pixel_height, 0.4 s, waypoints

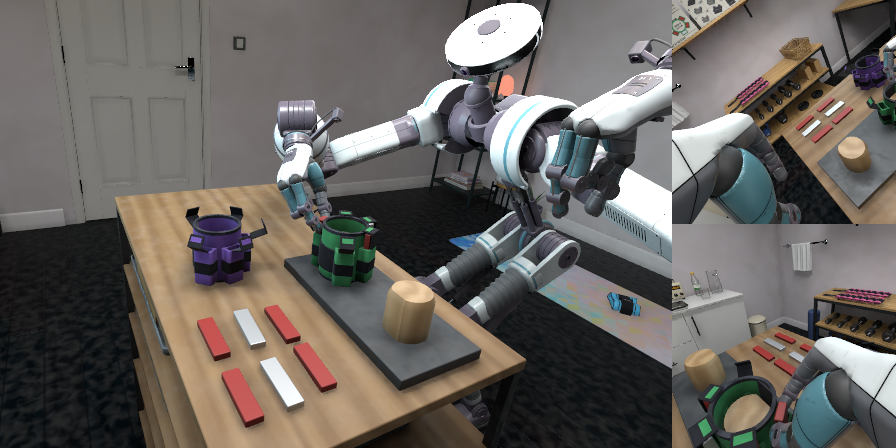R 0 343 824, 50 82 -28, -49 0 -87, 9, tips 21 37 153, 25 77 155, 9 55 84. L 327 160 522, 0 100 0, 94 0 33, 19, tips 22 -31 153, 22 -86 155, 8 -54 93. Camera 463, 4 39 92, 100 -10 0

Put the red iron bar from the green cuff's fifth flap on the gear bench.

R319213135500500500491t502523493i503478492m500500496 L579201304500500500501t500500500i500500500m500500500
